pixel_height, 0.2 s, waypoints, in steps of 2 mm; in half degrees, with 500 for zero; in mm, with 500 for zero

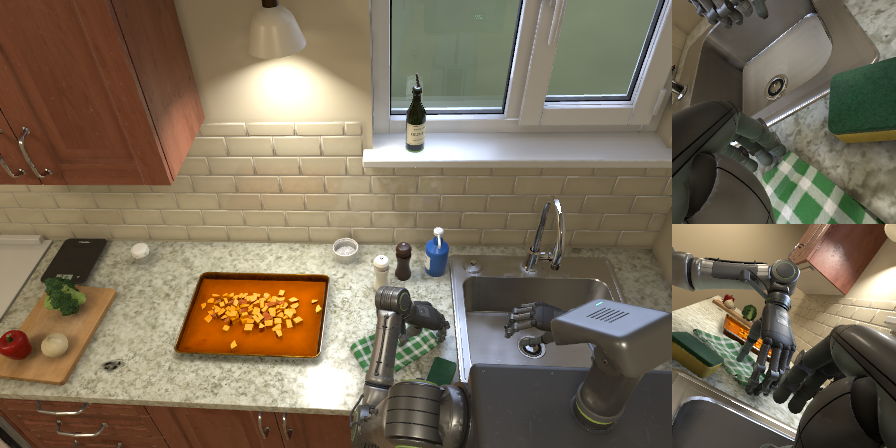R 430 1304 894, -59 79 16, -76 -62 21, 40, tips 18 26 148, 25 84 149, 5 84 149, -15 85 145, -33 88 130. L 167 1359 938, -11 99 12, -98 -9 -18, 102, tips 18 4 148, 25 -116 149, 5 -116 149, -15 -116 145, -33 -116 126. Camera 2292, -4 68 73, 100 7 0

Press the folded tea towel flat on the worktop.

R516337494500500500499t500500500i500500500m500500500r500500500l500500500 L421336472499500501499t500500500i501500501m500500500r500500500l500500500
